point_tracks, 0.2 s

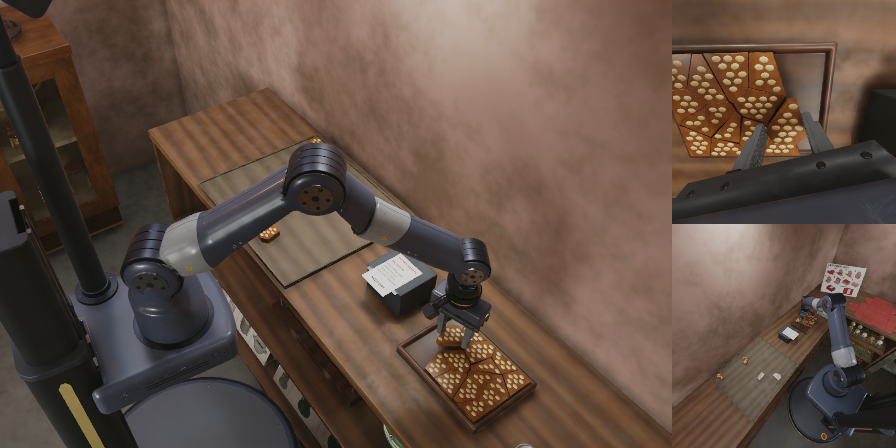R 246 231 1301, 0 72 69, -78 -44 46, 48. Base. Camera 1130, 0 -72 -69
0: (460.9, 296.6, 1.218)
1: (467.0, 342.0, 1.285)
2: (438.9, 325.2, 1.317)
base: (0.000, 0.000, 0.000)

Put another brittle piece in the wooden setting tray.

0: (460.8, 298.0, 1.221)
1: (465.9, 342.6, 1.290)
2: (439.9, 327.0, 1.318)
